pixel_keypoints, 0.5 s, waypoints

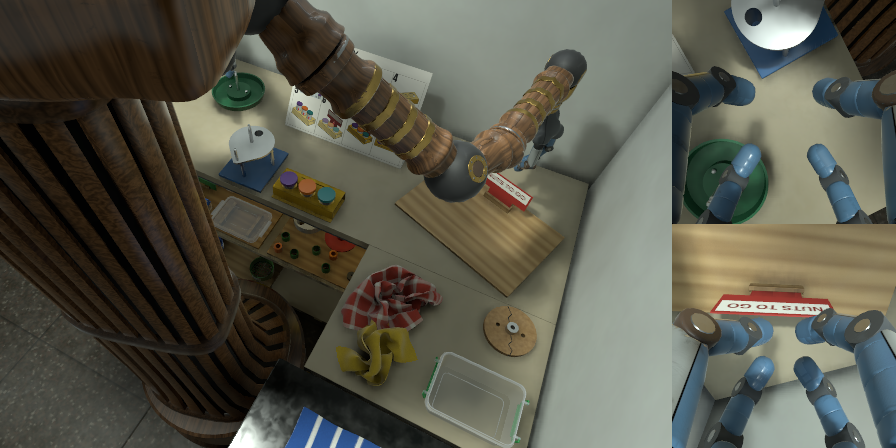R 482 -176 1219, -4 56 83, -1 -83 56, 34, tips 0 -27 179, 27 0 179, 0 26 179, -26 0 179. L -353 -433 1319, 23 80 55, -20 59 -78, 72, tips 0 46 179, 46 0 179, 0 -45 179, -46 0 178. Base. Camera 1099, 3 -56 -83

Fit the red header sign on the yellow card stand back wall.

R689382546676440540671414543t500500500i500500500m500500500r500500500 L361211500371283502383269497t500500500i500500500m500500500r500500500 B500500500
